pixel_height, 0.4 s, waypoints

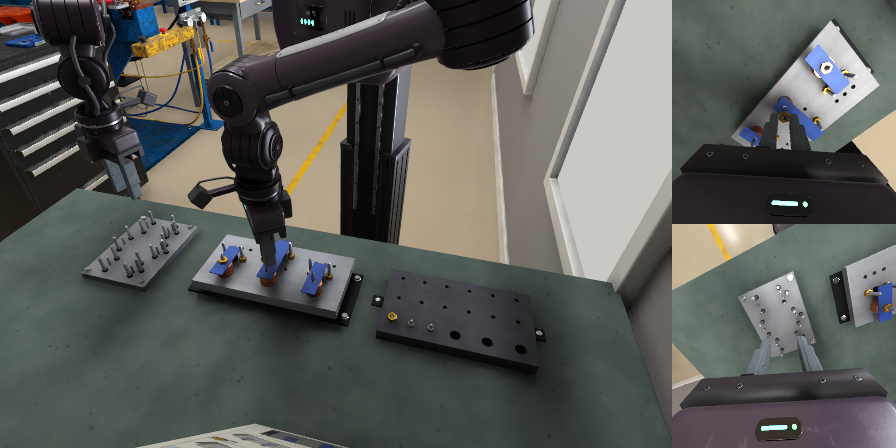R -387 411 638, 0 100 0, 84 0 -55, 38. L -116 468 518, 0 100 0, -36 0 93, 16. Base. Camera 571, 0 61 79, 100 0 0

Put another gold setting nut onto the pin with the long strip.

R126187160500500500500 L268257095500500500494 B500500500
